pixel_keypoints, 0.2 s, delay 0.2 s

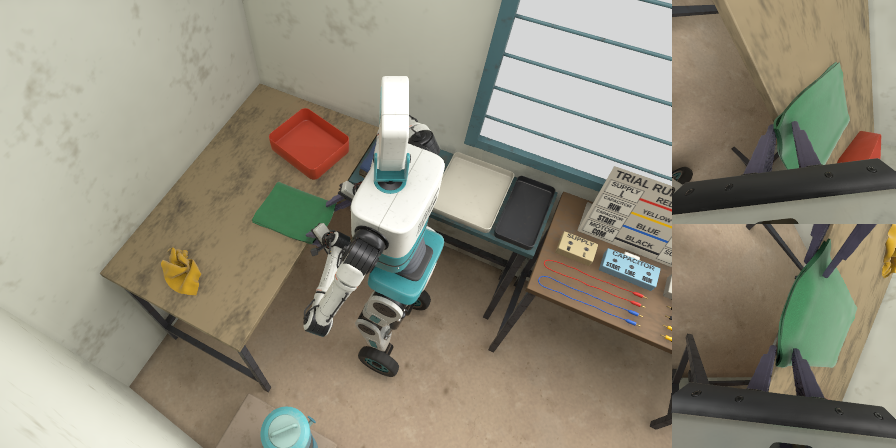R -15 -76 2133, -63 30 72, -76 -44 -48, 30. L -97 58 2056, -43 -2 90, -54 -79 -28, 29. Base. Camera 2596, -4 -52 -85

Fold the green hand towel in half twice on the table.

R516457498500475497494469500 L488523497474516498479526496 B500500500
